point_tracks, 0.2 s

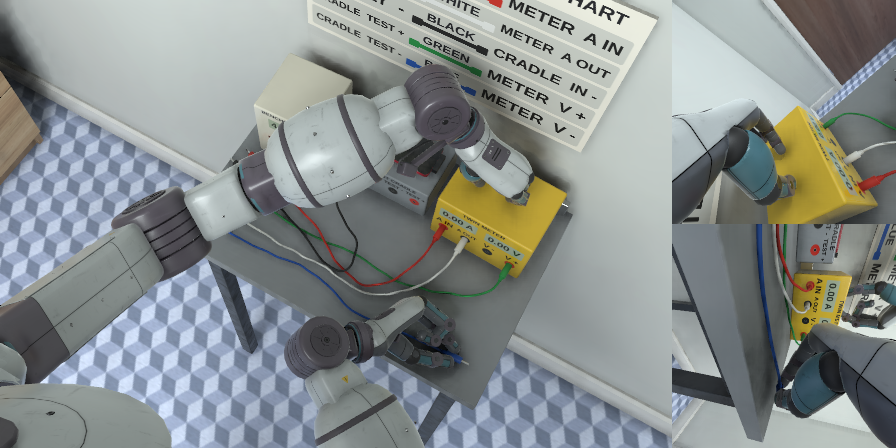R 187 213 1295, 78 54 31, 45 -83 32, 0, tips 21 44 153, 24 70 156, 9 55 84. L 264 -60 1287, 14 19 97, -87 -44 21, 20, tips 20 -31 152, 22 -88 154, 9 -54 91. Base. Camera 1290, 0 -42 -91
0: (392.1, 314.5, 1.258)
1: (444.3, 356.0, 1.291)
2: (449.1, 345.4, 1.298)
3: (0.021, 0.044, 0.153)
4: (0.024, 0.070, 0.156)
5: (0.009, 0.055, 0.084)
10: (498.7, 168.2, 1.170)
11: (482.8, 181.9, 1.291)
12: (505.0, 192.5, 1.283)
13: (0.020, -0.031, 0.152)
14: (0.022, -0.088, 0.154)
15: (0.009, -0.054, 0.091)
base: (0.000, 0.000, 0.000)

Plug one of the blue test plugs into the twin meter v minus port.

0: (392.3, 313.6, 1.248)
1: (446.9, 351.5, 1.284)
2: (450.9, 340.5, 1.291)
3: (0.022, 0.051, 0.151)
4: (0.025, 0.063, 0.154)
5: (0.009, 0.055, 0.082)
10: (497.2, 170.9, 1.183)
11: (479.6, 183.8, 1.304)
12: (503.7, 195.4, 1.295)
13: (0.022, -0.027, 0.153)
14: (0.022, -0.089, 0.155)
15: (0.009, -0.054, 0.090)
